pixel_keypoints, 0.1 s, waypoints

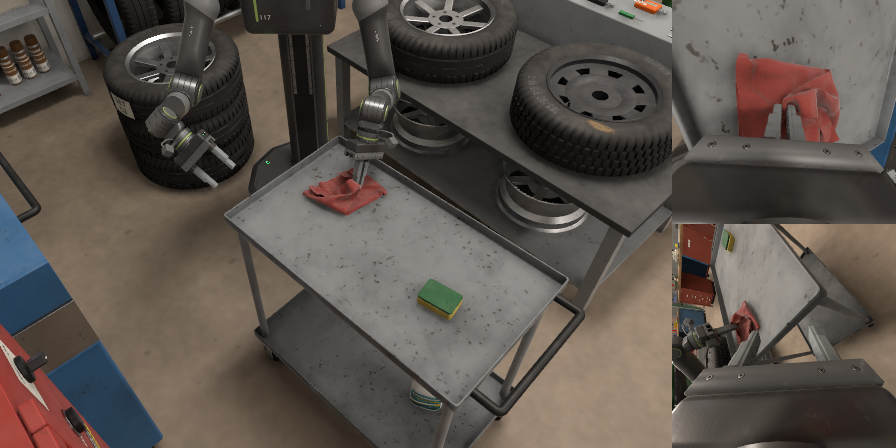R -315 -138 1605, 73 65 23, -68 62 39, 70. L 63 -124 1676, -20 91 37, -75 11 -65, 8. Camera 2001, -3 -66 -76

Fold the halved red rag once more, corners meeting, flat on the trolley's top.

R352380500395409501377439499 L530376502515436498526434505
